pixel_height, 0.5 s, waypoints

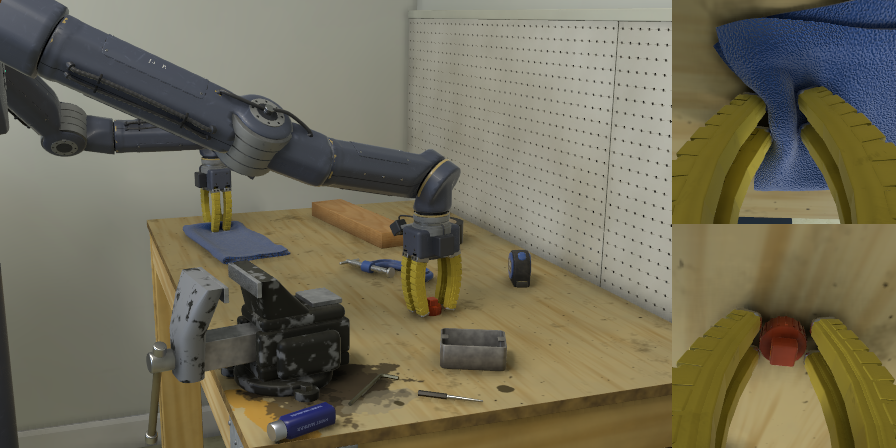R 170 520 1492, 2 100 1, 88 -3 48, 36. L -298 521 2099, 1 100 -1, 47 -1 -88, 22. Camera 531, 0 24 97, 100 1 0

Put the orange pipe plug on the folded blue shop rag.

R431307010500500500480 L216230004501500501498
